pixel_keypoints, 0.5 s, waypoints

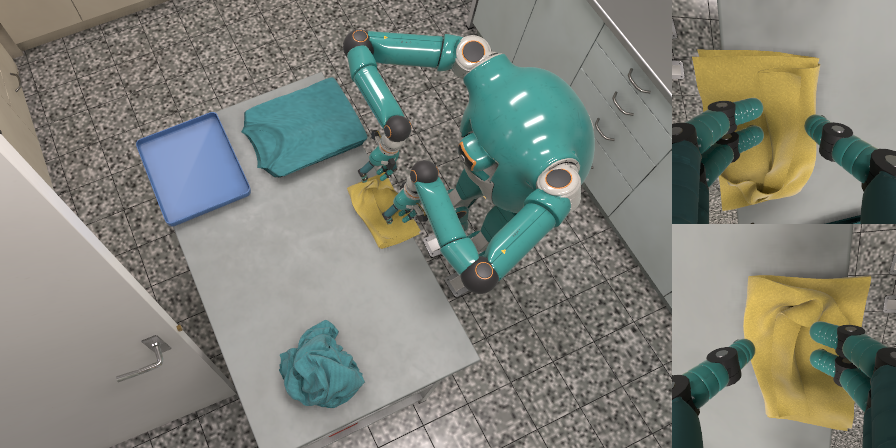R 114 -144 1913, -23 49 84, 88 -27 39, 40, tips 0 -30 145, 12 27 147, -12 27 147. L 179 -17 1855, -22 49 84, -88 28 -39, 30, tips 0 24 145, 12 -23 146, -12 -23 147. Base. Camera 1794, -1 -40 -92

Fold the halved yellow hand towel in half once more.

R546395500529433502543426500t500504500i500498499m500498499 L571460501552494503565487501t500497499i500503500m500503500
